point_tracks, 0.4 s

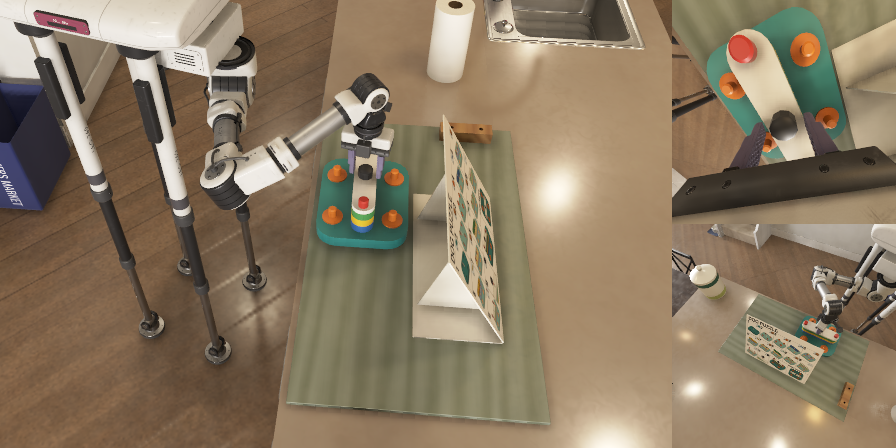R 70 -128 1549, -1 66 75, 96 21 -18, 54. Base. Camera 1226, 1 -65 -76
0: (367.0, 129.6, 1.459)
1: (349.7, 165.7, 1.555)
2: (380.0, 171.9, 1.542)
base: (0.000, 0.000, 0.000)

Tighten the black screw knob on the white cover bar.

0: (366.9, 129.5, 1.459)
1: (349.3, 166.4, 1.554)
2: (380.1, 171.1, 1.544)
